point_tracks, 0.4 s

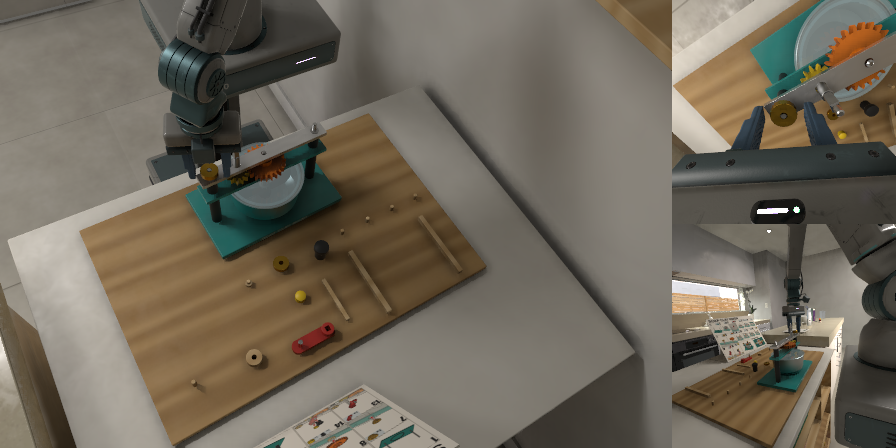R -213 -91 907, -10 49 86, 99 -6 15, 45. Base. Camera 954, 11 -49 -87
0: (200.3, 121.7, 0.803)
1: (188.3, 169.5, 0.902)
2: (228.1, 167.7, 0.912)
base: (0.000, 0.000, 0.000)

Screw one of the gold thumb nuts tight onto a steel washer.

0: (199.7, 121.6, 0.803)
1: (190.5, 177.0, 0.895)
2: (225.1, 160.0, 0.919)
